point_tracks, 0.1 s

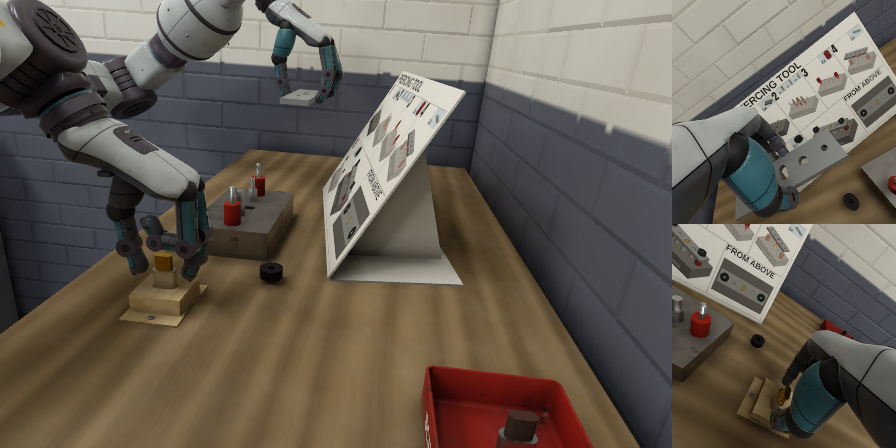R -202 45 547, -6 93 36, 99 11 -11, 24, tips 21 28 153, 22 89 155, 8 55 93. L -62 -258 912, -7 93 37, -99 -10 8, 46, tips 21 -24 153, 30 -90 154, 6 -91 154. Base. Camera 308, 7 -93 -36
0: (154.9, 160.9, 0.503)
1: (145.1, 258.8, 0.549)
2: (180.3, 263.2, 0.544)
3: (0.021, 0.028, 0.153)
4: (0.022, 0.089, 0.155)
5: (0.008, 0.055, 0.093)
10: (306.0, 24.9, 0.868)
11: (286.6, 89.9, 0.915)
12: (319.8, 92.7, 0.910)
13: (0.021, -0.024, 0.153)
14: (0.030, -0.090, 0.154)
15: (0.006, -0.091, 0.154)
base: (0.000, 0.000, 0.000)

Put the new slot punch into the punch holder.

0: (154.4, 168.9, 0.507)
1: (144.8, 265.5, 0.552)
2: (179.4, 269.9, 0.548)
3: (0.021, 0.027, 0.153)
4: (0.022, 0.088, 0.155)
10: (305.3, 22.8, 0.867)
11: (289.7, 88.4, 0.913)
12: (315.6, 90.5, 0.909)
13: (0.024, -0.057, 0.144)
14: (0.030, -0.068, 0.148)
15: (0.006, -0.080, 0.151)
